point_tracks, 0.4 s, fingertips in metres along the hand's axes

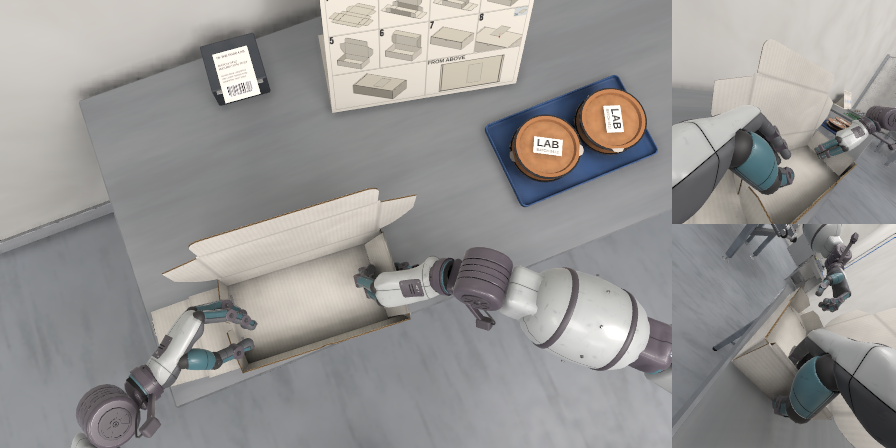R 103 100 1043, -15 -20 97, -95 30 -8, 32, tips 21 33 153, 30 86 154, 6 86 154. L -167 200 929, 81 6 58, -2 100 -7, 14, tips 22 -40 153, 30 -75 155, 6 -75 154. Base. Camera 1079, 0 -18 -98
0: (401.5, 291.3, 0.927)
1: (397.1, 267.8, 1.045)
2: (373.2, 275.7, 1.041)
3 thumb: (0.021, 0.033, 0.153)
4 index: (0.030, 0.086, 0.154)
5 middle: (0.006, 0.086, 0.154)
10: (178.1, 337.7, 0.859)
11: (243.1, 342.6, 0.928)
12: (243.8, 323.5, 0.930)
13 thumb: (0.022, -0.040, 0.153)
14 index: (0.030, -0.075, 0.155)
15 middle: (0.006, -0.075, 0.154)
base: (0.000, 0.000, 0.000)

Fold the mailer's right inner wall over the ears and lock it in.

0: (407.2, 303.0, 0.939)
1: (394.6, 269.0, 1.047)
2: (379.7, 274.1, 1.044)
3 thumb: (0.022, 0.041, 0.152)
4 index: (0.030, 0.077, 0.153)
5 middle: (0.006, 0.082, 0.154)
10: (234.1, 317.2, 0.824)
11: (282.3, 323.4, 0.919)
12: (283.1, 308.6, 0.923)
13 thumb: (0.022, -0.048, 0.151)
14 index: (0.030, -0.070, 0.153)
15 middle: (0.006, -0.073, 0.153)
